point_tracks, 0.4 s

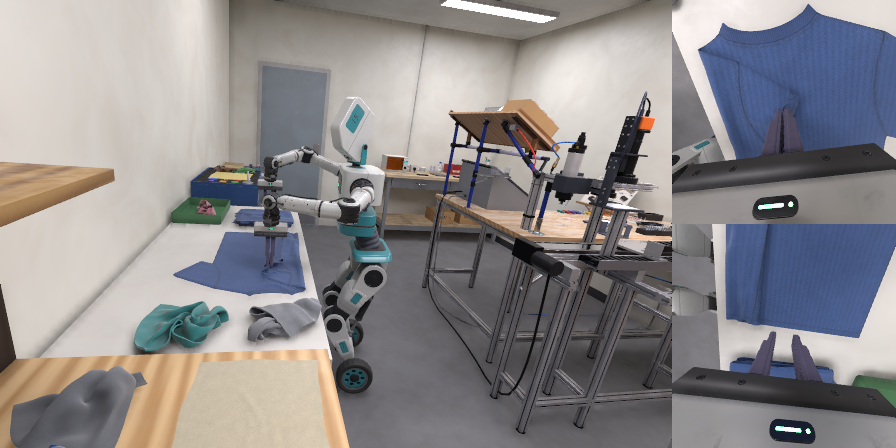R -363 -73 1841, -9 95 29, -98 -3 -19, 30. L -272 156 1387, -9 95 29, -98 -4 -19, 3. Base. Camera 1455, 9 -95 -29
0: (269.1, 187.9, 1.806)
1: (273.0, 209.7, 1.846)
2: (263.7, 209.3, 1.837)
10: (269.8, 233.4, 1.351)
11: (265.8, 260.9, 1.384)
12: (271.6, 261.0, 1.389)
base: (0.000, 0.000, 0.000)

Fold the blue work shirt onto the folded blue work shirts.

10: (260.6, 233.6, 1.344)
11: (257.1, 261.3, 1.377)
12: (262.4, 261.3, 1.381)
